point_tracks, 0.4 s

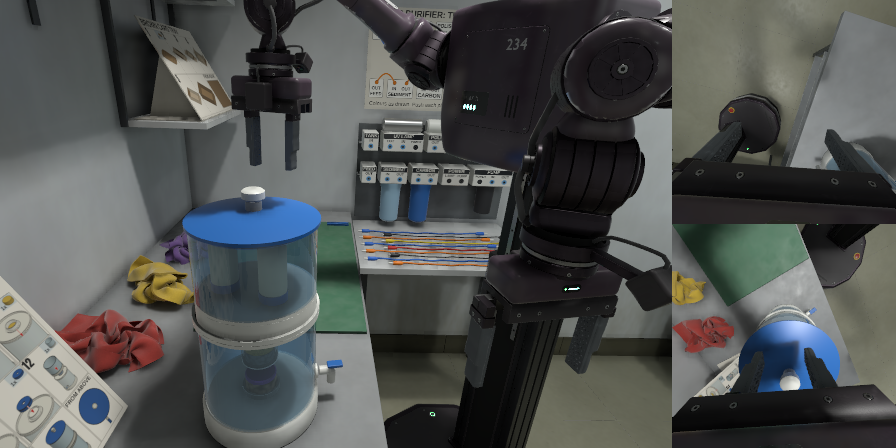R -98 -100 598, -4 93 36, 93 17 -34, 52. L 200 147 401, -3 93 37, -98 4 -19, 110. Base. Camera 1322, 3 -93 -36
0: (270.2, 76.4, 0.555)
1: (252.2, 156.2, 0.610)
2: (292.6, 161.3, 0.586)
10: (554.9, 261.5, 0.356)
11: (469.8, 370.8, 0.389)
12: (580.4, 357.2, 0.413)
base: (0.000, 0.000, 0.000)

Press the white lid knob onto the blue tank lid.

0: (295.7, 76.9, 0.633)
1: (277.8, 147.6, 0.689)
2: (314.4, 151.8, 0.664)
10: (555.2, 260.8, 0.357)
11: (470.2, 370.1, 0.389)
12: (580.8, 356.6, 0.413)
